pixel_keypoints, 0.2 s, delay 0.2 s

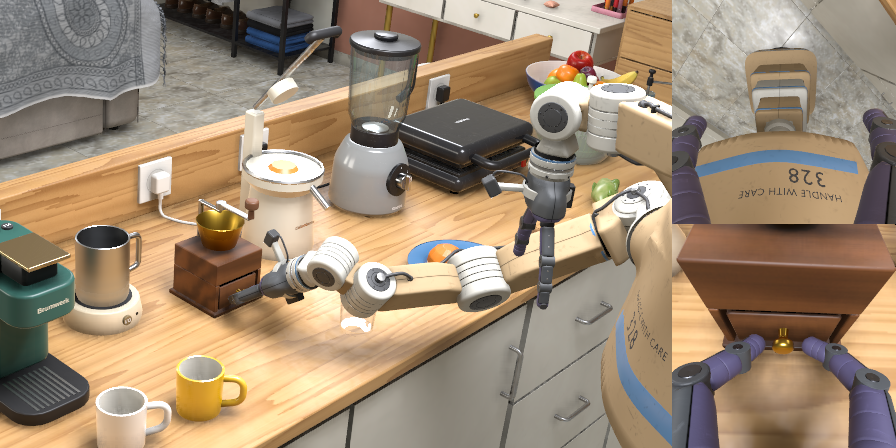R -158 123 1964, -65 25 71, 66 -27 70, 30, tips 0 -24 146, 0 23 147. L 269 66 1542, -9 90 43, -6 -44 90, 126, tips 0 75 146, 0 -74 147. Camera 1009, 10 -90 -43

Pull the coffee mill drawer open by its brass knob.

R452580500400607501418596499t500506500i500495500 L708452500682534500704609500
